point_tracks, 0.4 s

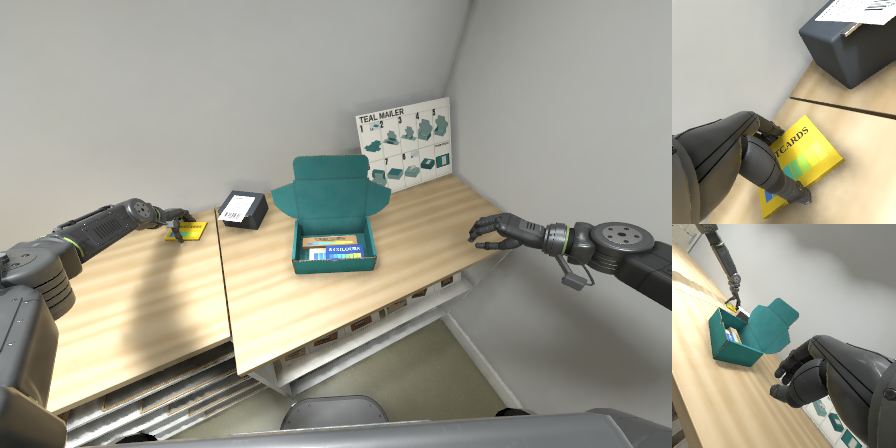R 327 40 519, -40 35 85, -69 -73 -3, 9, tips 13 29 104, 18 50 105, 3 50 105, -10 50 102, -24 53 92. L -503 20 753, 0 66 75, 1 75 -66, 74, tips 12 3 105, 17 -84 106, 3 -83 105, -11 -83 102, -24 -81 89. Base. Head -3 48. Camera 1446, 0 -67 -74
0: (536.1, 222.0, 0.418)
1: (480.1, 244.8, 0.520)
2: (471.8, 235.8, 0.519)
3: (0.013, 0.029, 0.104)
4: (0.018, 0.050, 0.105)
5: (0.003, 0.050, 0.105)
6: (-0.010, 0.050, 0.102)
7: (-0.024, 0.053, 0.092)
10: (165.2, 203.1, 0.663)
11: (179.2, 240.2, 0.722)
12: (191.3, 218.6, 0.784)
13: (0.012, 0.003, 0.105)
14: (0.017, -0.084, 0.106)
15: (0.003, -0.083, 0.105)
16: (-0.011, -0.083, 0.102)
17: (-0.024, -0.081, 0.089)
base: (0.000, 0.000, 0.000)
head: (-0.052, 0.837)

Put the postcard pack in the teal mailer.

0: (536.2, 222.0, 0.418)
1: (480.2, 244.9, 0.520)
2: (471.8, 235.8, 0.519)
3: (0.013, 0.028, 0.104)
5: (0.004, 0.049, 0.105)
7: (-0.023, 0.053, 0.092)
10: (162.1, 199.5, 0.649)
11: (177.8, 235.8, 0.713)
12: (188.2, 217.5, 0.765)
13: (0.013, -0.011, 0.106)
14: (0.017, -0.080, 0.107)
15: (0.003, -0.079, 0.105)
16: (-0.011, -0.081, 0.103)
base: (0.000, 0.000, -0.001)
head: (-0.055, 0.837)
